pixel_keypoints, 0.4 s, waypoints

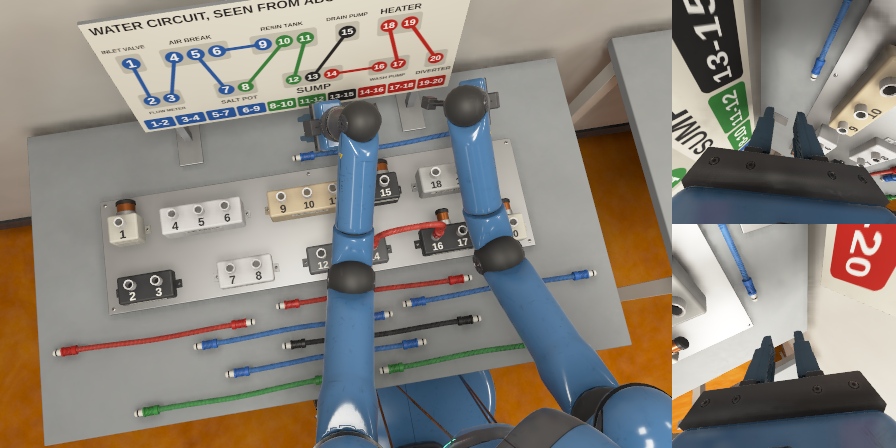R 315 -264 1246, 36 -22 91, -16 -97 -18, 29. L -62 -205 1232, -47 -9 88, 14 97 18, 29. Base. Camera 1361, 0 -21 -98

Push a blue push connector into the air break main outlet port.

R631351592641372582639341588 L482393594463422586460387592 B500500500
